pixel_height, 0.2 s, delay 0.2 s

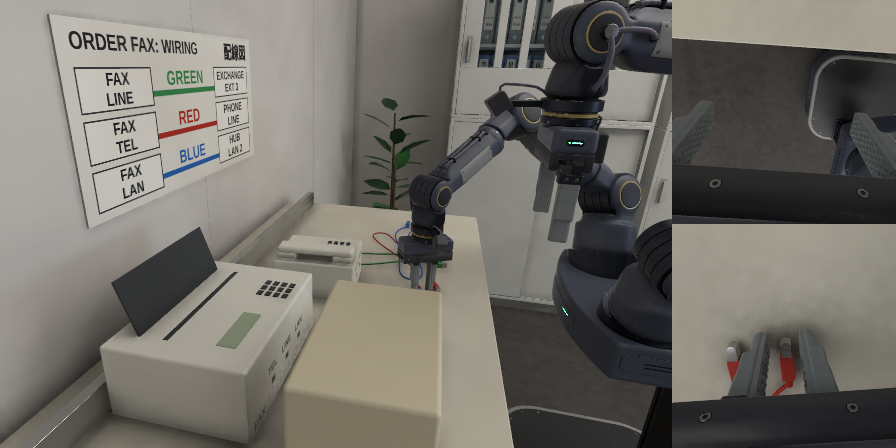R 202 472 883, 0 100 0, -98 0 -20, 24. L 288 186 553, 0 100 0, 26 0 97, 110. Base. Camera 492, 1 34 94, 100 -2 0

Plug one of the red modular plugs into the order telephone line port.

R420289014 L549216306500500500500 B500500500
